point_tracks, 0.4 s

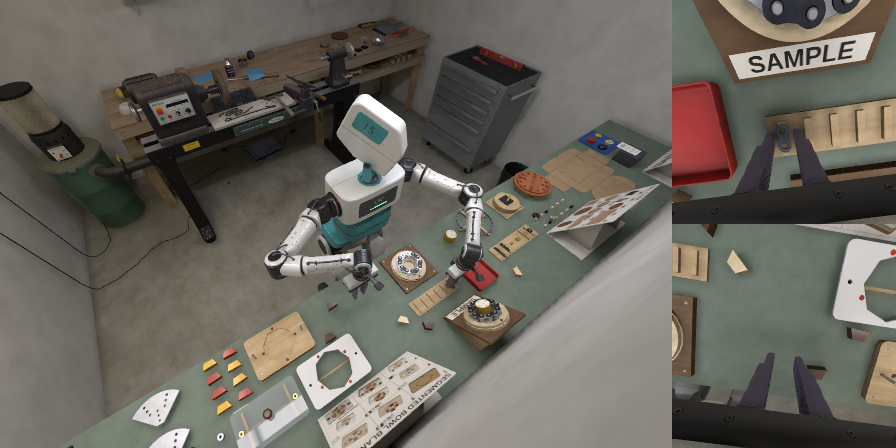R 92 279 1156, 1 61 79, -84 44 -33, 30. L 529 270 1311, 1 61 79, -84 43 -32, 30. Base. Camera 2095, -1 -61 -79
0: (359.4, 278.5, 1.061)
1: (362.6, 289.0, 1.164)
2: (352.6, 295.4, 1.147)
10: (458.9, 269.1, 1.216)
11: (446.4, 284.6, 1.303)
12: (454.2, 279.1, 1.319)
base: (0.000, 0.000, 0.000)

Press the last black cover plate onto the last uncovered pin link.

10: (459.2, 268.7, 1.213)
11: (449.0, 282.6, 1.305)
12: (452.1, 280.4, 1.311)
